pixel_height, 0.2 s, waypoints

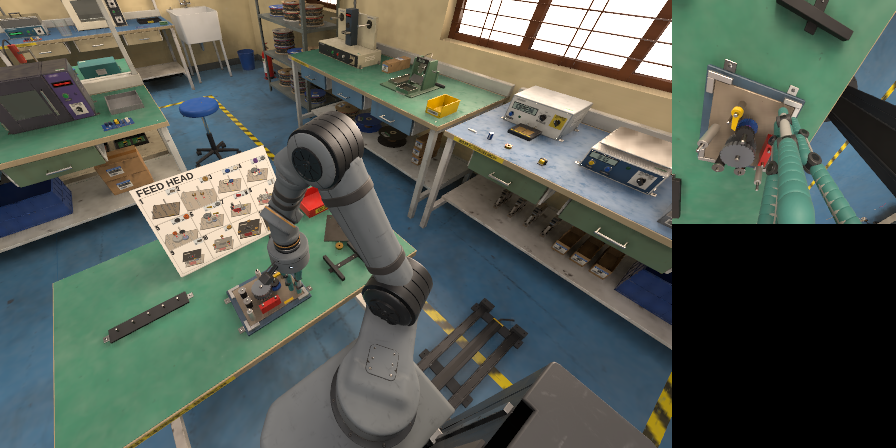R -118 710 424, 0 100 0, 98 0 19, 13. Base. Camera 762, 0 72 69, 100 0 0

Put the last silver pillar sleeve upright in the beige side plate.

R295285051500500500515 B500500500
